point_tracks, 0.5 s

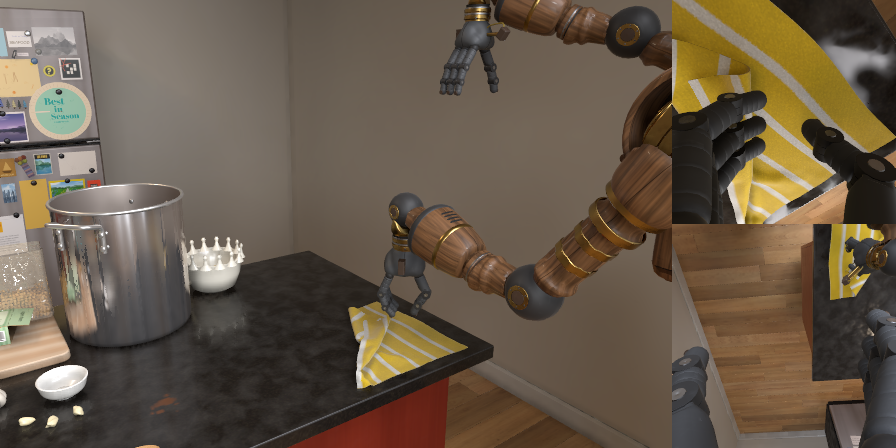R 324 -324 1289, 0 96 28, -83 16 -54, 126, tips 0 -75 145, 23 74 147, 0 74 147, -23 74 147. L 156 192 1257, 1 96 28, 96 7 -27, 29, tips 0 24 145, 23 -23 147, 0 -23 147, -23 -23 147. Camera 1514, 0 -96 -28
0: (475.3, 32.4, 1.255)
1: (492.5, 85.3, 1.328)
2: (449.8, 86.9, 1.249)
3: (0.000, -0.075, 0.145)
4: (0.023, 0.074, 0.147)
5: (0.000, 0.074, 0.147)
6: (-0.023, 0.074, 0.147)
10: (404.0, 257.4, 1.223)
11: (413.5, 307.5, 1.250)
12: (392.2, 305.2, 1.264)
13: (0.000, 0.024, 0.145)
14: (0.023, -0.023, 0.147)
15: (0.000, -0.023, 0.147)
16: (-0.023, -0.023, 0.147)

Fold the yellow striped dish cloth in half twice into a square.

0: (475.1, 32.5, 1.255)
1: (492.4, 85.3, 1.328)
2: (449.7, 87.0, 1.249)
10: (378.6, 259.6, 1.246)
11: (389.7, 310.9, 1.263)
12: (365.8, 304.1, 1.299)
13: (0.000, 0.032, 0.145)
14: (0.023, -0.031, 0.147)
15: (0.000, -0.031, 0.147)
16: (-0.023, -0.031, 0.147)
